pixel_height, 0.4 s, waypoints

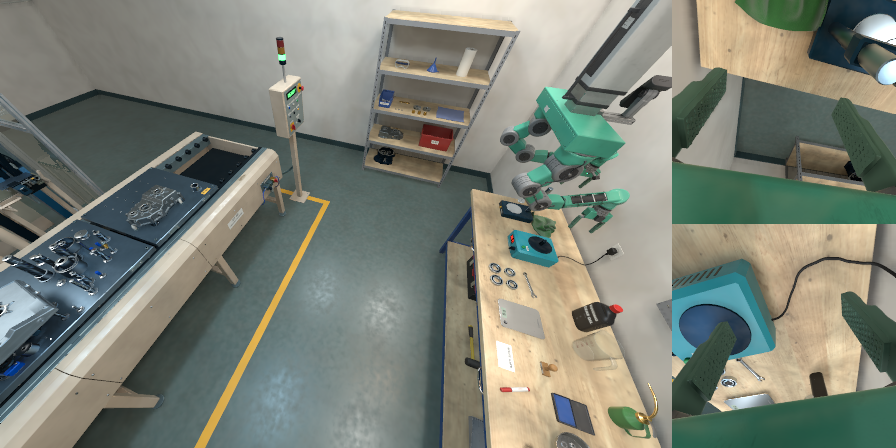R 1574 1059 866, -4 99 -14, 95 -1 -32, 104. L 1649 969 1184, 2 100 5, -95 0 32, 104. Base. Camera 1299, 2 78 63, 100 -3 0

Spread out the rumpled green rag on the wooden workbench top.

R580228240 L571183330500500500500 B498565500
